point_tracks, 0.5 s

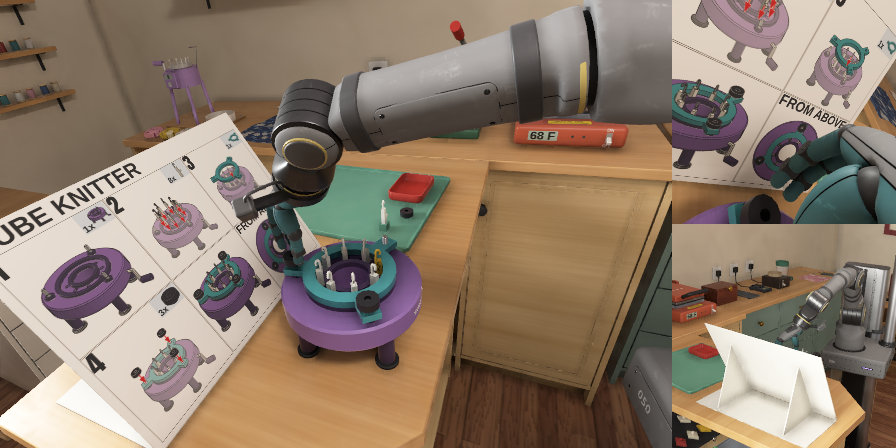R -61 34 520, 11 86 50, -46 -40 79, 37, tips 13 15 104, 18 64 106, 4 64 105. Base. Camera 425, -11 -85 -52
0: (273.5, 165.6, 0.460)
1: (298.2, 257.5, 0.498)
2: (283.0, 238.7, 0.543)
3: (0.013, 0.015, 0.104)
4: (0.018, 0.064, 0.106)
5: (0.004, 0.064, 0.105)
base: (0.000, 0.000, 0.000)

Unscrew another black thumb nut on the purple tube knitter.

0: (273.5, 173.1, 0.462)
1: (284.6, 265.7, 0.501)
2: (295.9, 241.0, 0.548)
4: (0.018, 0.065, 0.106)
5: (0.004, 0.065, 0.105)
